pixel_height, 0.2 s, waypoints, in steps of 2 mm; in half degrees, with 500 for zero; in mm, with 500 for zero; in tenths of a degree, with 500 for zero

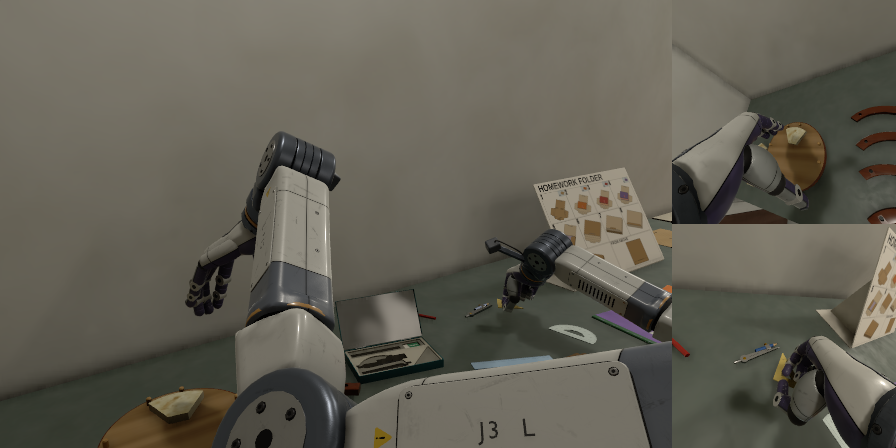R 367 501 1050, -25 96 12, 27 -5 96, 0, tips 18 35 106, 18 57 108, 6 44 68, -10 41 61, -21 40 55. L -132 279 614, 0 100 0, 87 0 -49, 96, tips 15 12 123, 21 -106 124, 4 -106 125, -13 -107 122, -28 -104 102. Base. Camera 1296, -1 26 97, 100 4 0

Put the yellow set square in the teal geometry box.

R499309399500480500500t500503499i501499498m500500500r500499500l500500500 L246309508 B500500501
